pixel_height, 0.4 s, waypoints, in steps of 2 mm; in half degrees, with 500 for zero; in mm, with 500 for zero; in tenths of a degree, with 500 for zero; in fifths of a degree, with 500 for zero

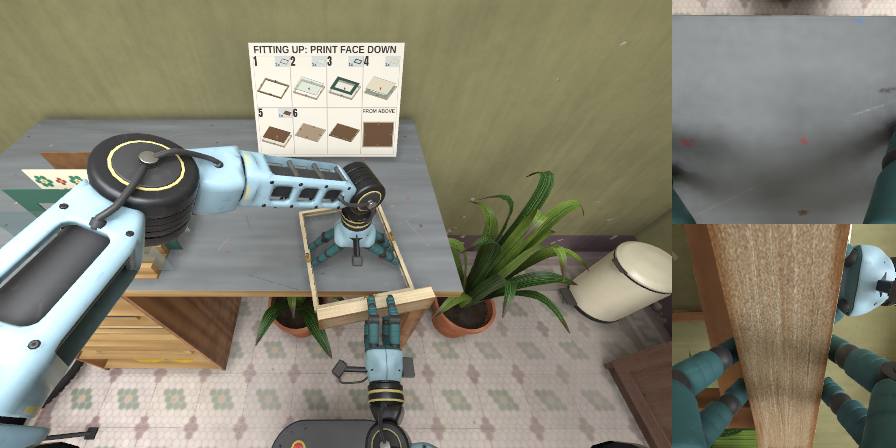R 85 562 228, 2 0 100, 1 -100 0, 47, tips 17 -32 131, 19 32 131, -19 32 131, -19 -31 131. L 35 567 353, -2 100 0, -100 -2 1, 112, tips 19 83 123, 19 -96 111, -19 -89 117, -19 92 115. Base. Head 0 51. Camera 1429, 0 78 62, 100 0 0

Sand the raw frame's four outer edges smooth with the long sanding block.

R324305434500499499486t501522494i501466487m501465487r501534488 L351258428500498498500t506515483i500487481m500471454r500526457 B500500500 E499499
